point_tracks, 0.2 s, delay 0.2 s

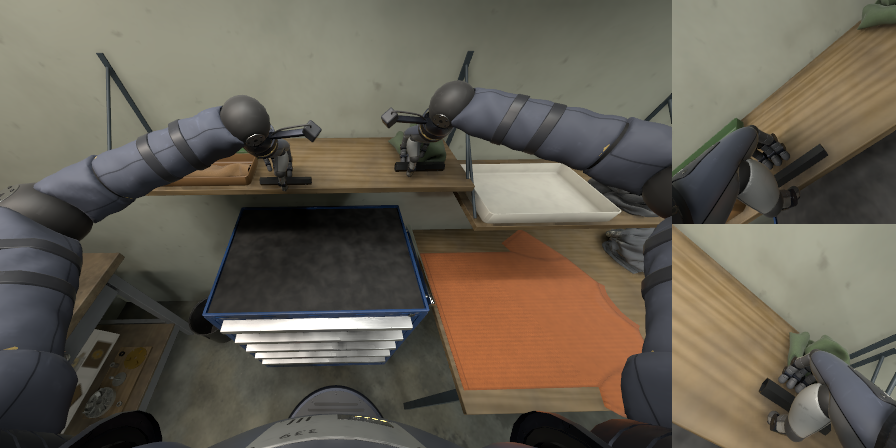R 194 -158 607, 4 65 76, 0 -76 65, 41, tips 15 19 124, 21 75 126, 4 75 125, -12 75 122, -28 77 109. L -128 -114 570, 0 65 76, 1 76 -65, 37, tips 15 -20 124, 21 -73 126, 4 -73 126, -12 -74 121, -28 -76 109. Base. Head 0 49. Camera 1647, 0 -66 -75
0: (417.0, 120.3, 0.516)
1: (409.0, 171.4, 0.587)
2: (404.2, 158.3, 0.626)
3: (0.015, 0.019, 0.124)
4: (0.021, 0.075, 0.126)
5: (0.004, 0.075, 0.125)
6: (-0.012, 0.075, 0.122)
7: (-0.028, 0.077, 0.109)
10: (275.1, 133.1, 0.479)
11: (283.3, 185.5, 0.551)
12: (286.2, 171.3, 0.588)
13: (0.015, -0.020, 0.124)
14: (0.021, -0.073, 0.126)
15: (0.004, -0.073, 0.126)
16: (-0.012, -0.074, 0.121)
17: (-0.028, -0.076, 0.109)
base: (0.000, 0.000, 0.000)
head: (0.001, 0.849)

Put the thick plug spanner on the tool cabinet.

0: (416.9, 120.3, 0.516)
1: (408.2, 169.6, 0.592)
2: (404.7, 159.9, 0.622)
3: (0.015, 0.026, 0.124)
4: (0.021, 0.065, 0.126)
5: (0.004, 0.066, 0.125)
6: (-0.012, 0.065, 0.122)
7: (-0.028, 0.068, 0.109)
10: (275.1, 133.2, 0.479)
11: (283.8, 183.2, 0.557)
12: (285.8, 173.5, 0.583)
13: (0.015, -0.029, 0.125)
14: (0.021, -0.063, 0.126)
15: (0.004, -0.062, 0.126)
16: (-0.012, -0.066, 0.121)
17: (-0.028, -0.066, 0.109)
head: (0.001, 0.848)
